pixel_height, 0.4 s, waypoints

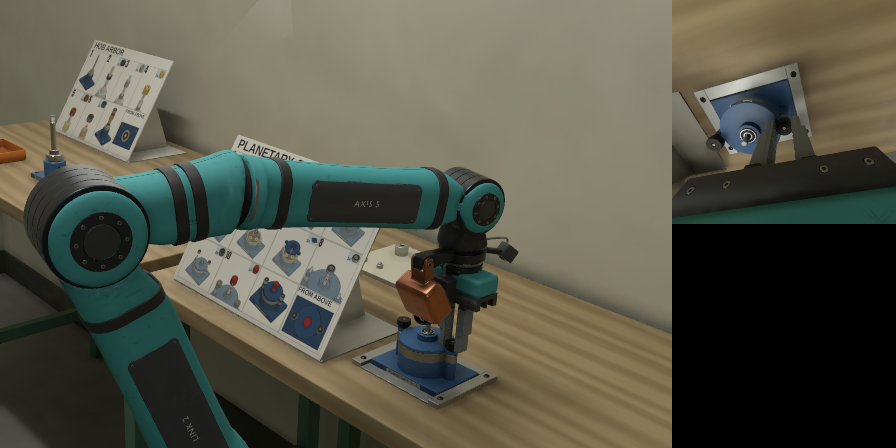R 209 620 1256, 0 100 0, 66 0 -75, 21. Base. Camera 696, 2 33 94, 100 -5 0

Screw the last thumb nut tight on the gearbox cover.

R453339076500500500515 B500500500
